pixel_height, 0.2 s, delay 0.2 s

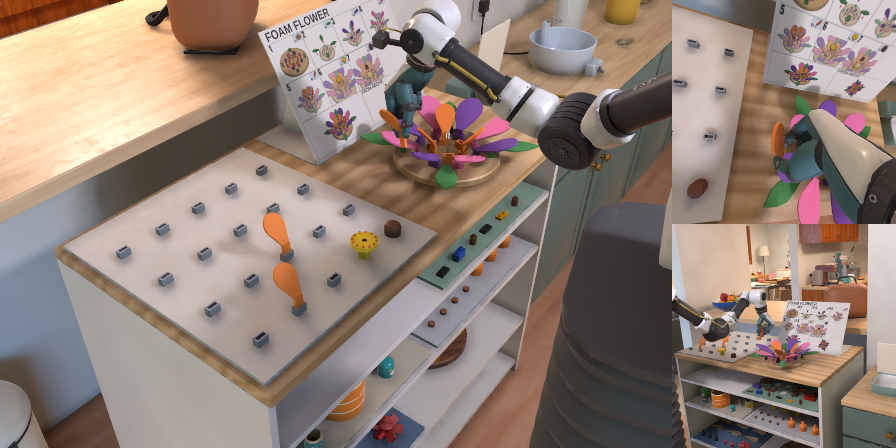R 116 640 1174, 3 91 -41, -42 38 82, 4, tips 15 33 124, 16 58 125, 7 45 63, -10 42 56, -22 42 51. Base. Camera 774, -1 59 81, 100 2 0

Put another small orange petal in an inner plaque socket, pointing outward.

R413123138508467508496t502517494i503483493m500500500r500500500l500500500
